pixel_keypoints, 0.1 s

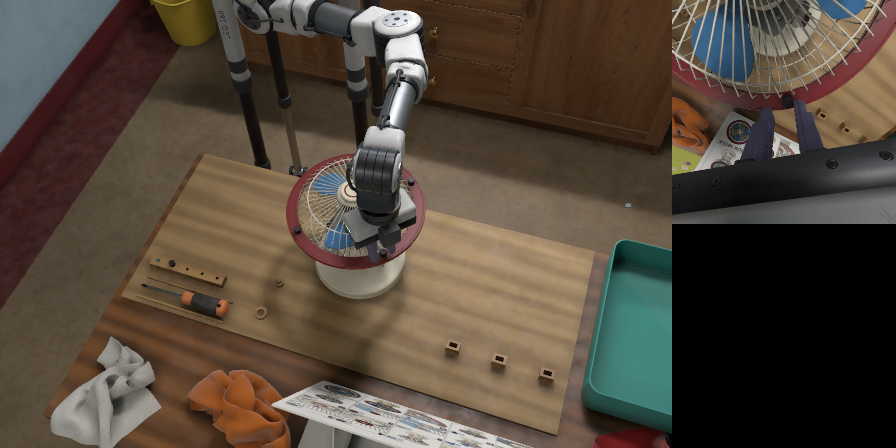R 79 45 1253, 8 56 83, 90 -40 18, 23. Base. Camera 1297, -8 -56 -83

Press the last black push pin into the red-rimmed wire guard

R521465480512537481537518483 B500500500
